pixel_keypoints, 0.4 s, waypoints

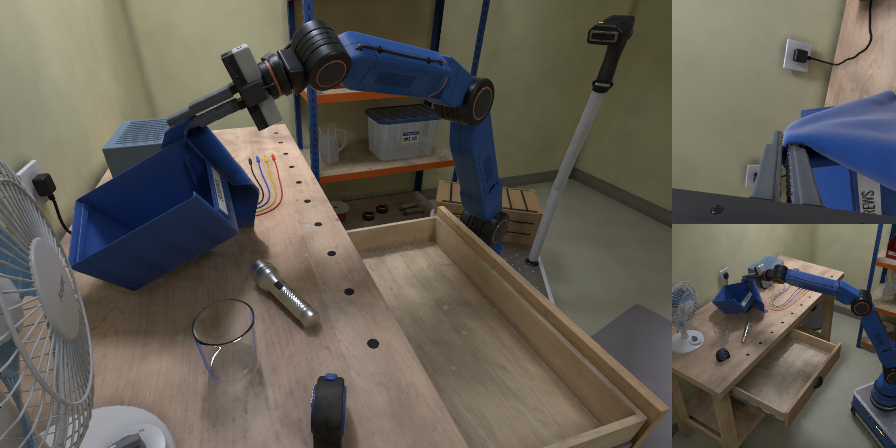R -271 -172 615, -90 44 -3, 34 74 58, 6. Camera 1324, -1 -85 -53

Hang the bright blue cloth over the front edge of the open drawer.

R407299497339331495350356499
